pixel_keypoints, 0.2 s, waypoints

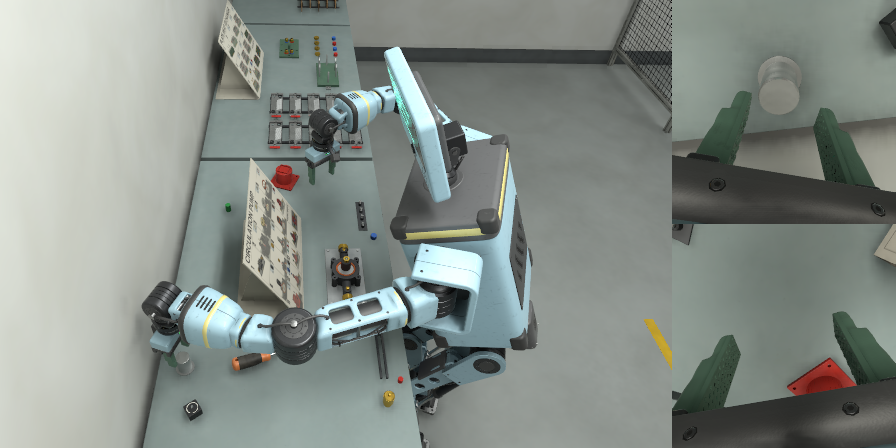R -47 -163 1777, -4 71 70, -74 45 -50, 76. L -394 321 1325, -4 71 70, -30 66 -69, 52. Base. Camera 1260, 4 -71 -70

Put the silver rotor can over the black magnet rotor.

R486383500 L338651511338709510352675510 B500500500
